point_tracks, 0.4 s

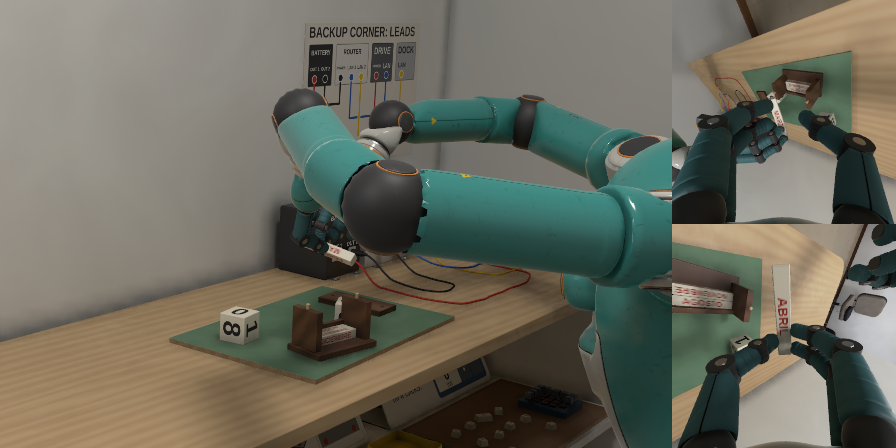R -29 21 1679, -50 77 -39, -20 -54 -82, 10, tips 0 -14 145, 12 14 146, -12 14 146. L 0 15 1563, 18 63 76, -77 57 -29, 27, tips 0 25 144, 12 -20 146, -12 -20 146. Camera 564, 5 -98 -21
0: (355.2, 176.6, 1.726)
1: (318.1, 242.6, 1.691)
2: (313.7, 231.9, 1.667)
3: (0.000, -0.014, 0.145)
4: (0.012, 0.014, 0.146)
5: (-0.012, 0.014, 0.146)
10: (318.4, 177.2, 1.473)
11: (321.6, 243.6, 1.556)
12: (347.7, 224.3, 1.570)
13: (0.000, 0.025, 0.144)
14: (0.012, -0.020, 0.146)
15: (-0.012, -0.020, 0.146)

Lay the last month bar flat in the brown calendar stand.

0: (355.4, 177.2, 1.727)
1: (317.1, 241.0, 1.687)
2: (314.3, 233.8, 1.671)
3: (0.000, -0.003, 0.140)
4: (0.012, 0.005, 0.142)
5: (-0.012, 0.005, 0.142)
10: (314.9, 181.3, 1.504)
11: (323.7, 243.6, 1.591)
12: (342.0, 216.0, 1.611)
13: (0.000, 0.025, 0.145)
14: (0.012, -0.024, 0.147)
15: (-0.012, -0.023, 0.147)
